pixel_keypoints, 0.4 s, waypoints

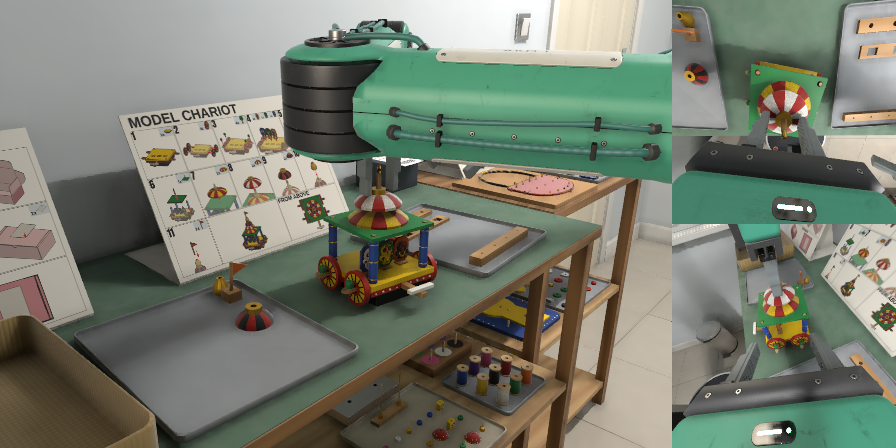R 198 -101 1047, -68 67 -28, -58 -27 77, 75. L 67 -62 958, 0 94 34, 81 -20 55, 42. Base. Camera 436, 0 -94 -33

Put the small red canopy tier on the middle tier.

R657345500 L541260472554377474523385473 B500500500
